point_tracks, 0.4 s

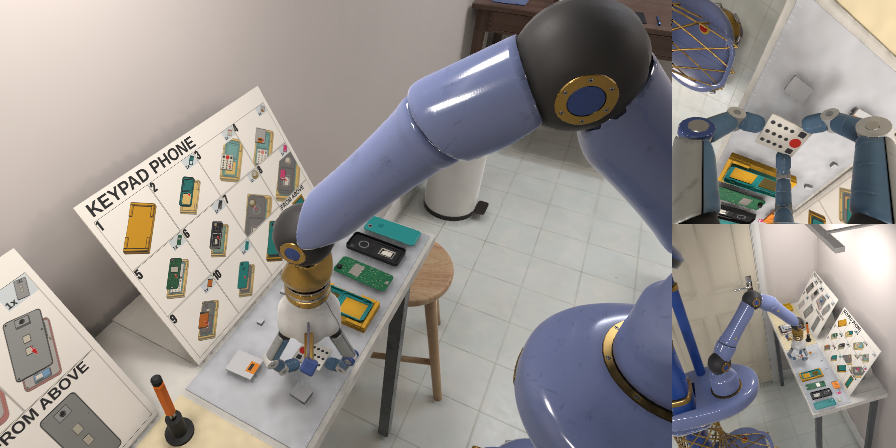R -36 202 733, 0 76 65, -89 -30 35, 45, tips 0 -31 133, 26 14 132, -26 14 132. Base. Camera 1467, -1 -76 -65
0: (307.8, 305.6, 0.655)
1: (329.9, 365.5, 0.722)
2: (292.8, 348.5, 0.745)
3: (0.000, -0.031, 0.133)
4: (0.026, 0.014, 0.132)
5: (-0.026, 0.014, 0.132)
base: (0.000, 0.000, 0.000)

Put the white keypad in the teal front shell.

0: (323.4, 282.0, 0.680)
1: (339.3, 340.0, 0.749)
2: (311.3, 328.0, 0.767)
3: (0.000, -0.030, 0.133)
4: (0.023, 0.013, 0.131)
5: (-0.023, 0.013, 0.131)
